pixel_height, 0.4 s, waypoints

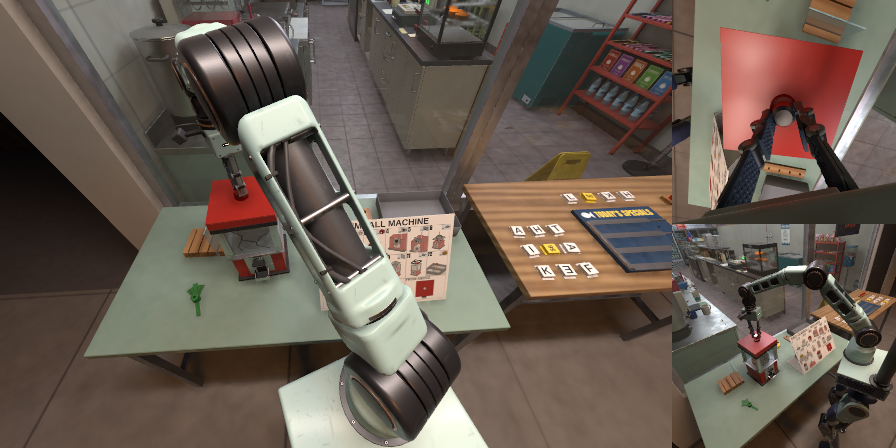R -271 467 550, 1 100 0, -57 0 82, 28. Base. Camera 823, 0 75 66, 100 0 0

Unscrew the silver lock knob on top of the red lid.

R237184357499388500472 B500500500
